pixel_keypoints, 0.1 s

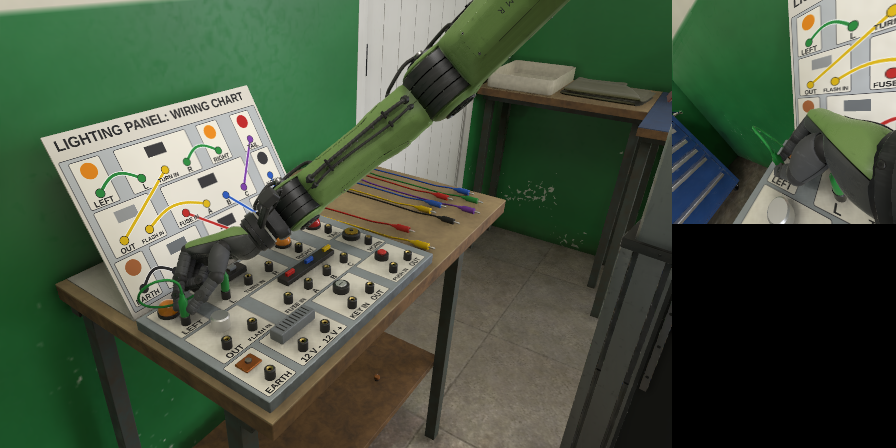R -219 116 761, -28 88 -39, -93 -15 33, 0, tips 14 36 124, 16 57 126, 7 45 62, -11 44 55. Camera 1332, 1 -88 -47

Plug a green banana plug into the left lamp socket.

R381509499355618499346614497t501506498i501494497m500499507r501499505
